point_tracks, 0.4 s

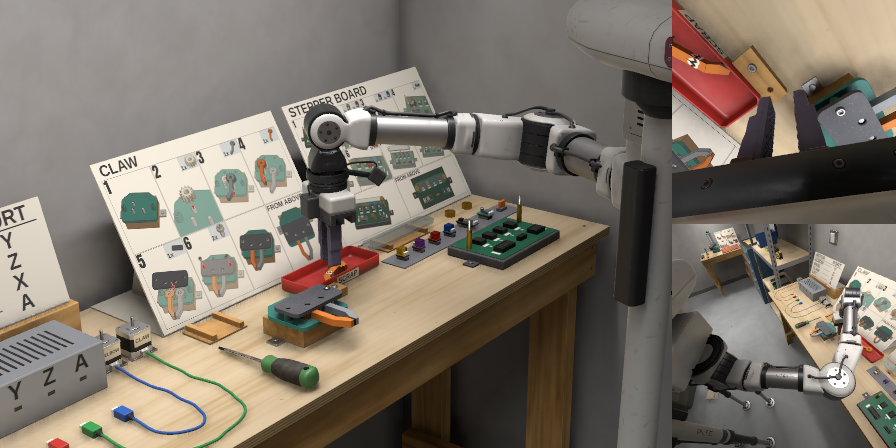R -9 53 1875, 3 94 35, 44 30 -85, 20. Camera 796, -3 -94 -35
0: (327.1, 186.9, 1.834)
1: (324.5, 251.2, 1.892)
2: (334.8, 258.8, 1.859)

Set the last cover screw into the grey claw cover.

0: (328.6, 183.1, 1.851)
1: (319.3, 249.8, 1.897)
2: (342.1, 251.1, 1.889)
